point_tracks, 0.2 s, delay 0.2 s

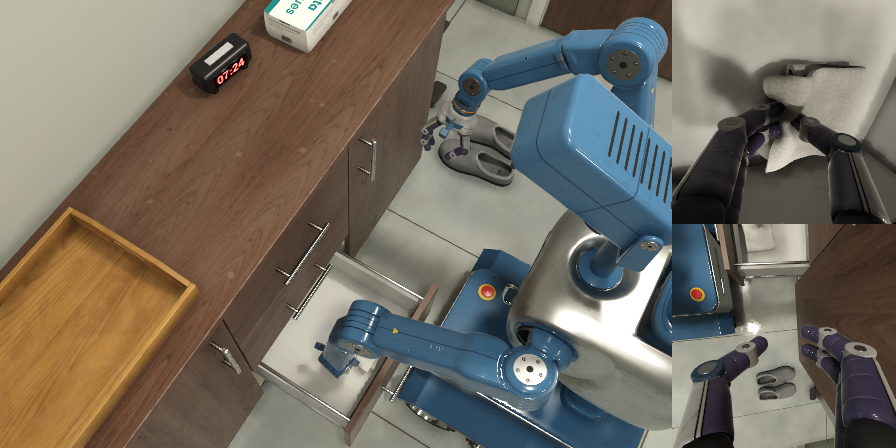R 252 -181 1579, -23 54 81, -82 -55 13, 36, tips 0 -27 145, 12 26 147, -12 26 146. L 40 371 1844, 16 15 97, 43 -90 7, 3, tips 0 15 146, 12 -6 147, -12 -6 146. Camera 1955, -2 -44 -90
0: (458.1, 114.6, 1.481)
1: (448.9, 154.2, 1.575)
2: (429.4, 141.7, 1.582)
3: (0.000, -0.027, 0.145)
4: (0.012, 0.026, 0.147)
5: (-0.012, 0.026, 0.146)
10: (342.7, 356.3, 1.727)
11: (350.9, 350.6, 1.845)
12: (347.4, 358.2, 1.843)
13: (0.000, 0.015, 0.146)
14: (0.012, -0.006, 0.147)
15: (-0.012, -0.006, 0.146)

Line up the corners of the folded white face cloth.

0: (458.2, 114.6, 1.481)
1: (448.9, 154.2, 1.575)
2: (429.3, 141.7, 1.582)
4: (0.012, 0.027, 0.147)
5: (-0.012, 0.027, 0.146)
10: (345.1, 350.0, 1.710)
11: (353.2, 345.4, 1.827)
12: (350.1, 352.0, 1.826)
13: (0.000, -0.003, 0.138)
14: (0.012, 0.009, 0.140)
15: (-0.012, 0.006, 0.140)
